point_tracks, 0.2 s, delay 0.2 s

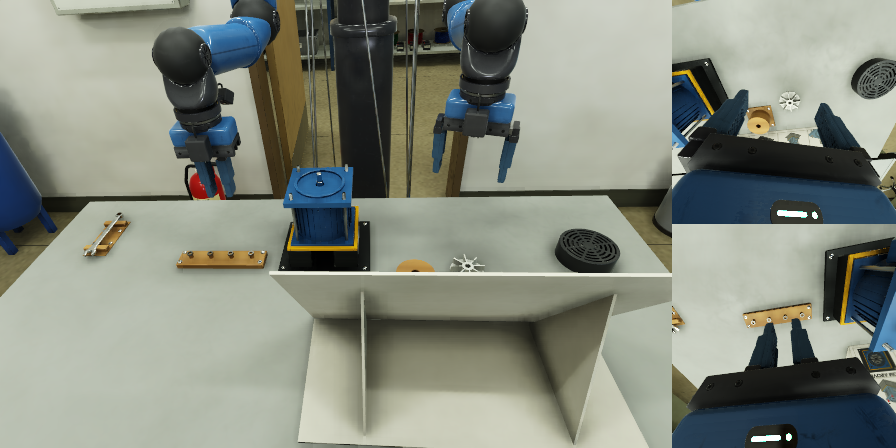R -204 -64 698, 6 78 63, 100 -2 -7, 23. L 223 -94 661, 6 78 63, 92 20 -33, 94. Camera 525, -6 -78 -63
0: (201.2, 123.3, 0.622)
1: (207.9, 187.0, 0.699)
2: (231.6, 186.4, 0.696)
10: (480.4, 96.7, 0.586)
11: (504.5, 171.9, 0.642)
12: (434.0, 161.8, 0.680)

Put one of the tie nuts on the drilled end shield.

0: (218.7, 158.5, 0.638)
1: (223.4, 217.1, 0.715)
2: (246.6, 216.6, 0.712)
10: (480.4, 96.8, 0.586)
11: (504.4, 172.0, 0.642)
12: (434.0, 161.8, 0.680)
